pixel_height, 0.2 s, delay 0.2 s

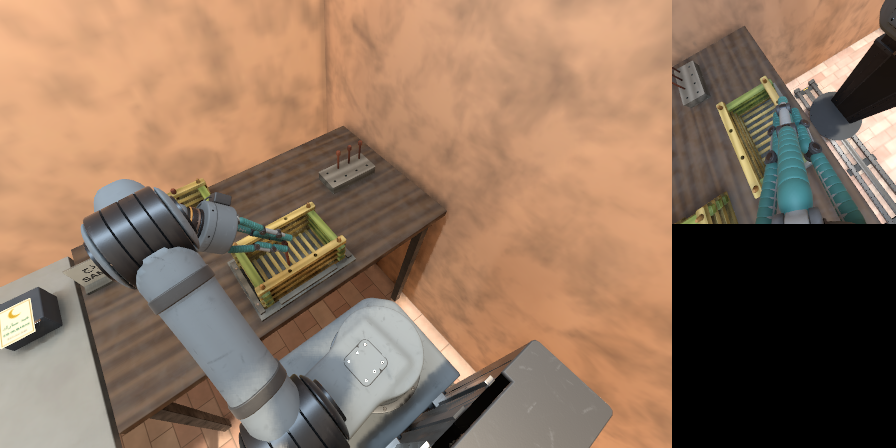R -126 611 400, 72 65 24, 57 -36 -74, 17. Base. Camera 859, 0 80 59, 100 0 0

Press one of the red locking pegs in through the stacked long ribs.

R282244240499501500483 B500500500
